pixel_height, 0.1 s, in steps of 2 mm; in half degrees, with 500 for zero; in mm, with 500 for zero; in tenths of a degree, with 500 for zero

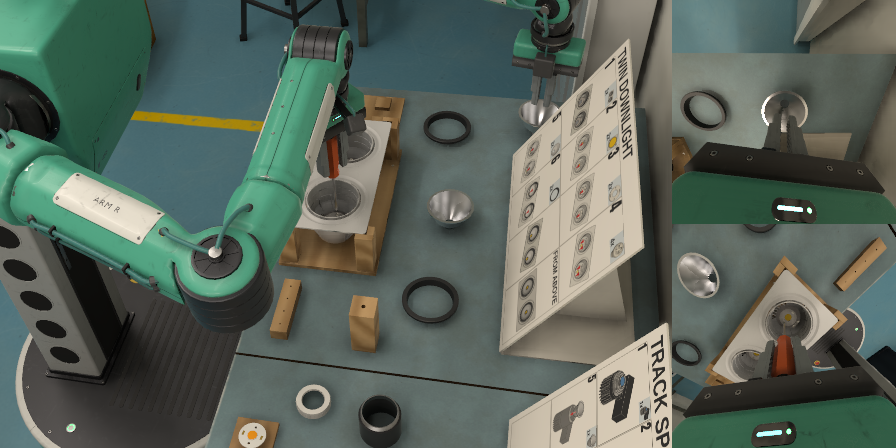R -64 918 958, 1 100 -1, -78 0 -63, 25. L 300 987 1173, 0 100 0, 93 0 -36, 9. Base. Camera 1868, -5 74 67, 100 6 0

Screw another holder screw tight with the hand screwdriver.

R331162475500500500475 L541097440500500500501 B500500500
